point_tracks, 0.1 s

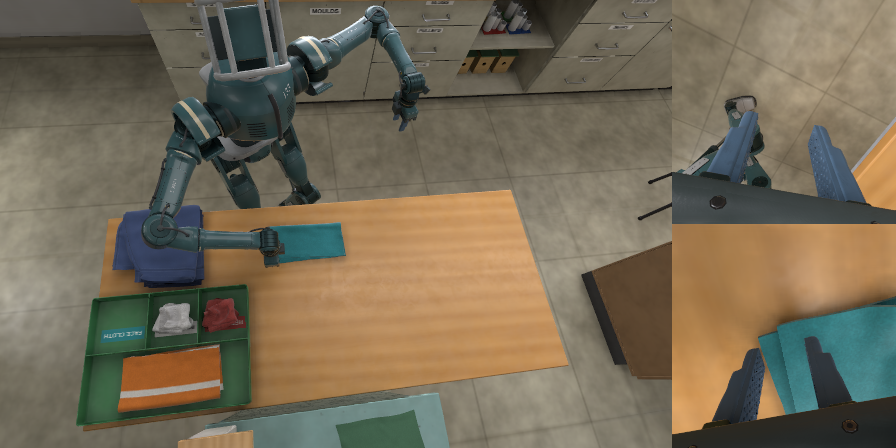R -225 114 1325, -9 30 95, -11 -95 29, 36. L 243 -390 1430, -8 39 92, 35 87 -34, 44. Base. Camera 1323, 8 -38 -92
0: (269.5, 247.0, 1.211)
1: (272.5, 262.6, 1.317)
2: (271.6, 247.4, 1.333)
10: (406.0, 100.4, 1.320)
11: (401.5, 128.4, 1.419)
12: (394.7, 115.4, 1.441)
base: (0.000, 0.000, 0.000)

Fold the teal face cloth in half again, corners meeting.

0: (269.5, 246.8, 1.213)
1: (272.4, 260.5, 1.321)
2: (271.7, 249.1, 1.333)
